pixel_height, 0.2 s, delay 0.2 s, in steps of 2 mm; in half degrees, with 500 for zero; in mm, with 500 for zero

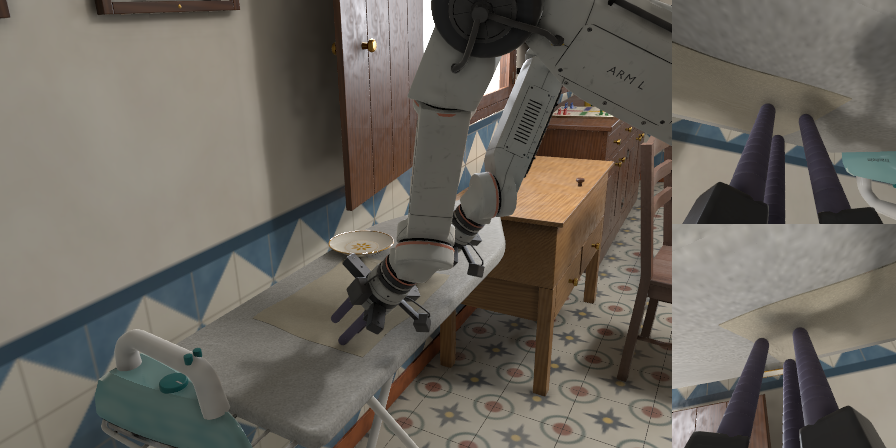R 145 510 1106, -53 76 37, -18 32 -93, 35. L -16 510 876, -53 76 37, -18 32 -93, 34. Camera 1411, -2 34 94, 100 7 0

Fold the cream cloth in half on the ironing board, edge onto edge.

R428273449506500509501 L356335449507500509501
